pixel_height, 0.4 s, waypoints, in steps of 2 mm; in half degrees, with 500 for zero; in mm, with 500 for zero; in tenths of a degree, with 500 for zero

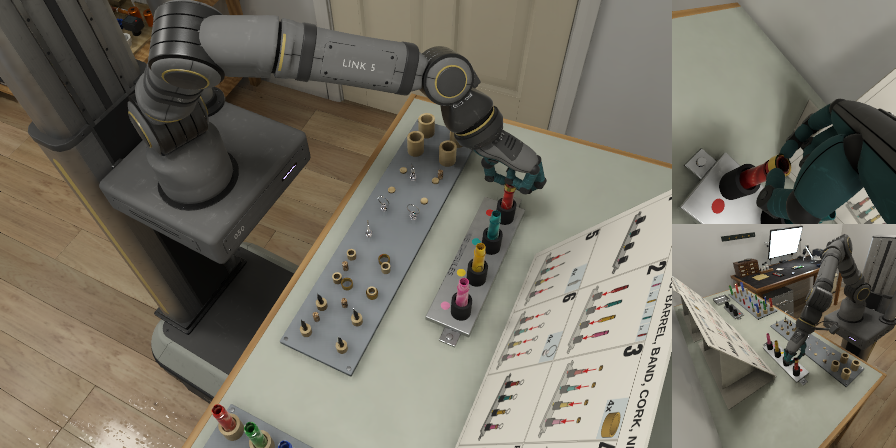R 174 703 554, 0 100 0, 88 0 -48, 6, tips 15 25 90, 15 52 91, 5 37 54. Base. Camera 1636, -9 80 59, 99 12 0

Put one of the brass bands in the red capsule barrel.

R509192463500500500494t500503499i501497499m500500500 B500500500
